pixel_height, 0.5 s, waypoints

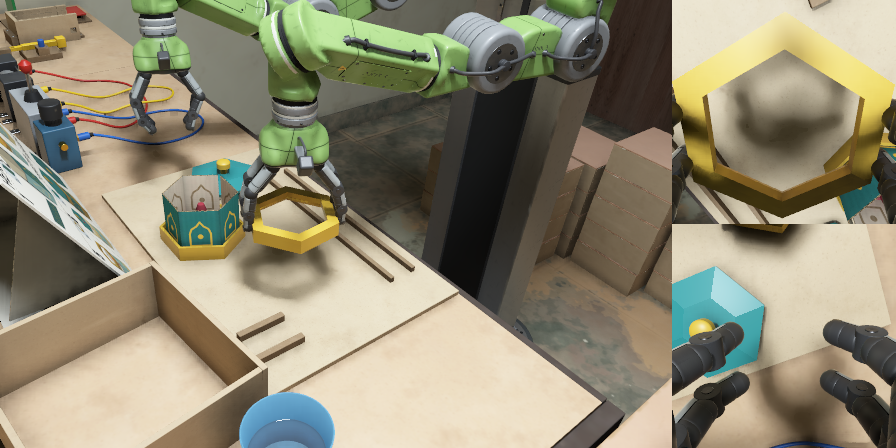R -263 490 965, 6 99 -16, -95 1 -32, 48, tips 18 -32 147, 18 32 147, -18 32 147, -18 -32 146. L -31 496 714, 0 100 0, -98 0 -21, 115, tips 18 65 148, 18 -66 147, -18 -66 147, -18 65 148. Base. Camera 634, 4 58 81, 100 -7 0

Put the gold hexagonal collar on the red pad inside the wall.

R169121144500500500499t500500500i500500500m500500500r500500500 L220181138500559501485t500463501i500557498m500557497r500445498 B500500500
